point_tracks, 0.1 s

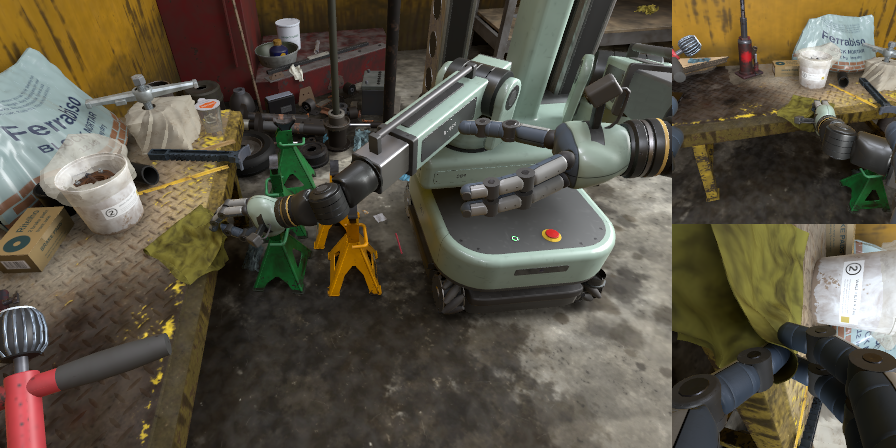R -234 2 810, -91 16 40, -38 -72 -58, 0, tips 0 -5 146, 12 4 147, -12 6 148. L 158 -74 460, -96 2 29, 20 -67 71, 126, tips 0 75 145, 12 -74 147, -12 -74 147. Camera 1024, -4 -73 -68
0: (269.3, 214.4, 0.762)
1: (222.2, 227.6, 0.816)
2: (216.8, 220.5, 0.804)
3: (0.000, -0.005, 0.146)
4: (0.012, 0.004, 0.147)
5: (-0.012, 0.006, 0.148)
10: (591.4, 150.9, 0.425)
11: (469.7, 127.0, 0.512)
12: (475.0, 198.7, 0.408)
13: (0.000, 0.075, 0.145)
14: (0.012, -0.074, 0.147)
15: (-0.012, -0.074, 0.147)

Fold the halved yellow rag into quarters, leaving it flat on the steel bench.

0: (265.7, 210.4, 0.751)
1: (219.8, 225.1, 0.808)
2: (214.1, 217.9, 0.796)
3: (0.000, 0.019, 0.132)
4: (0.012, -0.014, 0.138)
5: (-0.012, -0.015, 0.137)
10: (591.4, 150.7, 0.425)
11: (469.7, 126.8, 0.512)
12: (475.1, 198.5, 0.408)
